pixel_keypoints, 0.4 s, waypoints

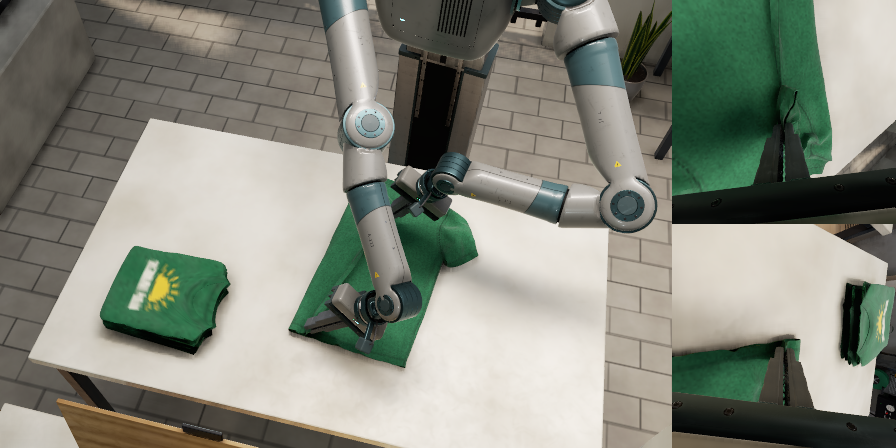R -50 218 1504, -65 28 71, -66 -66 -35, 3. L 128 -24 1658, -43 31 85, -79 -59 -19, 4. Base. Camera 1405, 0 -55 -84

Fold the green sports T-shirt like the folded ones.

R515633497486659500469638494 L581458498546474497562493500 B500500500
